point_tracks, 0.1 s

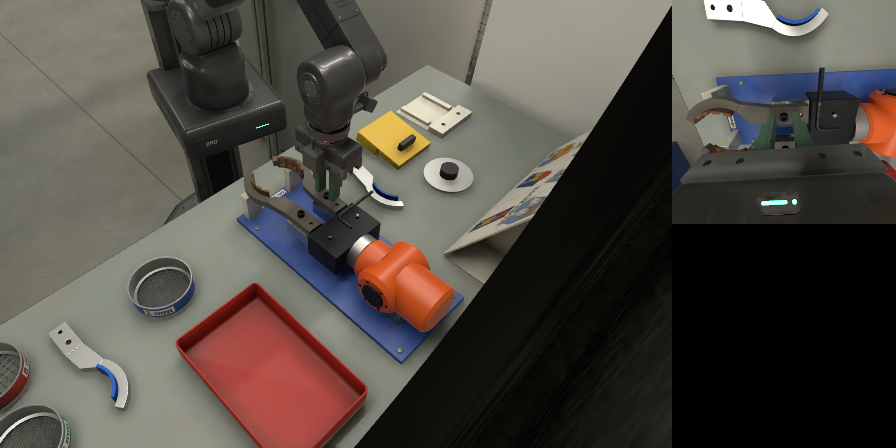R -15 -63 867, -2 65 76, 74 52 -42, 22. Base. Camera 723, 2 -65 -76
0: (327.1, 135.3, 0.776)
1: (317.9, 182.2, 0.876)
2: (335.2, 193.8, 0.858)
base: (0.000, 0.000, 0.000)

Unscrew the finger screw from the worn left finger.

0: (326.7, 136.3, 0.778)
1: (321.9, 181.3, 0.882)
2: (330.5, 196.9, 0.856)
